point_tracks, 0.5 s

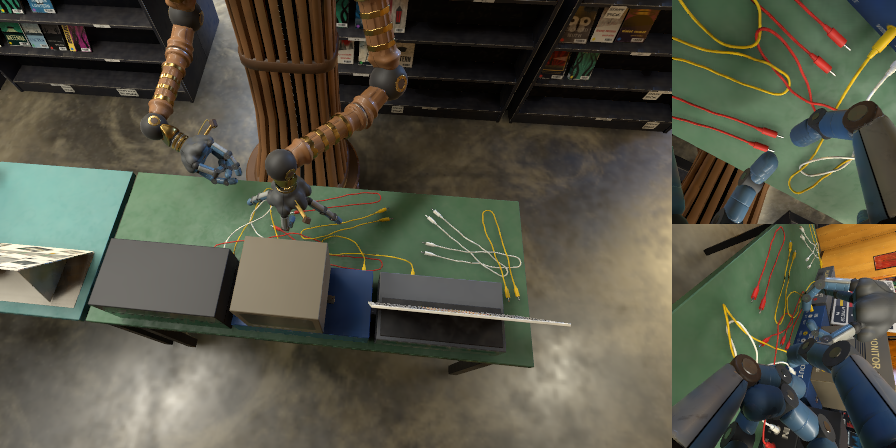R -328 -156 1304, 84 52 18, -18 58 -79, 0, tips 0 16 154, 17 1 179, 0 -24 111, -17 0 179. L -133 -34 1294, 3 42 91, -24 89 -40, 26, tips 0 22 163, 146 0 158, 0 -23 163, -145 0 158. Base. Camera 2061, -3 -41 -91
0: (200.4, 154.4, 1.282)
1: (234.9, 173.2, 1.312)
2: (232.5, 176.2, 1.297)
3: (0.000, 0.016, 0.154)
4: (0.017, 0.001, 0.179)
5: (0.000, -0.024, 0.111)
6: (-0.017, 0.000, 0.179)
10: (288.5, 194.4, 1.185)
11: (291.5, 218.7, 1.285)
12: (295.4, 206.2, 1.303)
13: (0.000, 0.022, 0.163)
14: (0.146, 0.000, 0.158)
15: (0.000, -0.023, 0.163)
16: (-0.145, 0.000, 0.158)
base: (0.000, 0.000, 0.000)

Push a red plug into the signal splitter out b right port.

0: (199.7, 156.1, 1.272)
1: (235.0, 173.7, 1.312)
2: (233.5, 176.4, 1.296)
3: (0.000, 0.019, 0.151)
4: (0.017, 0.000, 0.179)
5: (0.000, -0.026, 0.113)
6: (-0.018, 0.000, 0.179)
10: (296.6, 192.6, 1.181)
11: (299.4, 215.7, 1.283)
12: (301.0, 202.7, 1.300)
14: (0.146, 0.000, 0.157)
16: (-0.146, 0.000, 0.158)
